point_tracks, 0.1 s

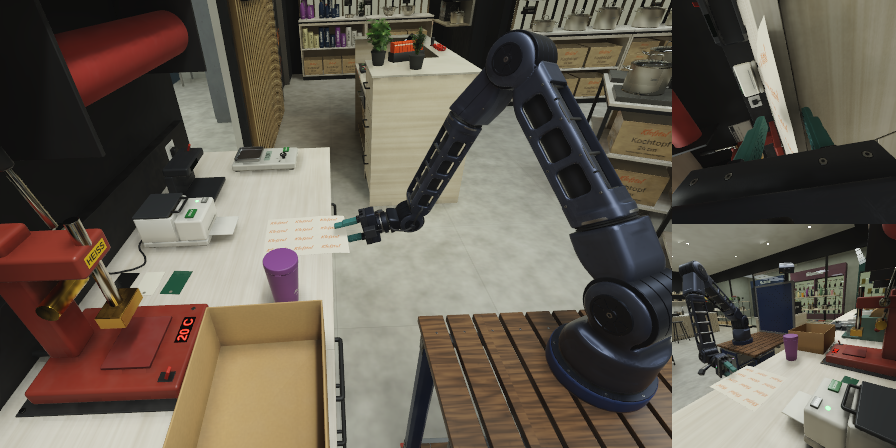R 14 28 1150, -96 23 14, 27 78 56, 49. Camera 1586, -3 -82 -57
0: (376.1, 223.0, 1.133)
1: (336.5, 223.3, 1.131)
2: (342.3, 239.8, 1.169)

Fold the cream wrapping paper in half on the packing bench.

0: (373.6, 223.7, 1.134)
1: (334.1, 224.0, 1.132)
2: (340.0, 240.6, 1.170)
